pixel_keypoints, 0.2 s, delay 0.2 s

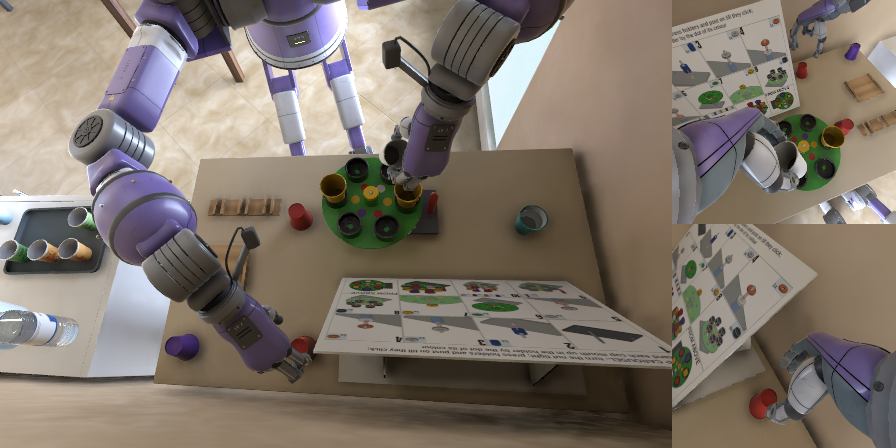R -76 186 581, 22 34 91, 54 74 -41, 60, tips 15 9 124, 24 84 125, 6 84 125, -10 40 66. L 100 -113 590, -19 -11 98, -3 -99 -12, 38, tips 15 -19 124, 24 -73 125, 6 -72 125, -10 -41 63. Camera 721, -13 -37 -92

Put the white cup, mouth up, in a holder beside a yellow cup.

R434675540445650531467715536i500499500m500500500r500500500 L563350542560364545550408529t501498499i500501500m500501499r500500500
